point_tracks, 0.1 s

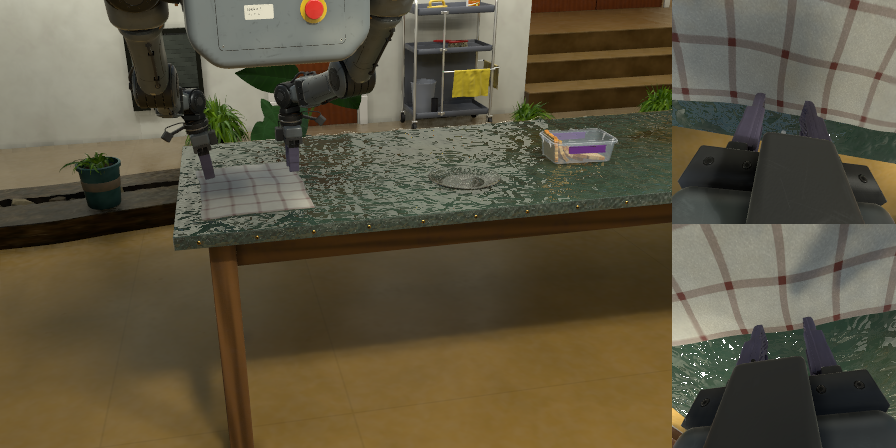R -127 -175 2008, 2 92 38, -22 -37 90, 44. L -365 -150 1959, 17 90 41, 22 37 -90, 44. Base. Camera 679, -3 -92 -39
0: (289.9, 123.7, 1.962)
1: (293.5, 166.9, 1.979)
2: (289.9, 160.5, 2.037)
10: (197.1, 131.0, 1.910)
11: (208.4, 174.1, 1.931)
12: (207.2, 167.4, 1.988)
base: (0.000, 0.000, 0.000)

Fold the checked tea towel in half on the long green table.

0: (290.5, 133.9, 1.974)
1: (294.0, 176.7, 1.991)
2: (290.5, 170.0, 2.049)
10: (198.3, 141.3, 1.923)
11: (209.6, 184.0, 1.944)
12: (208.3, 177.0, 2.001)
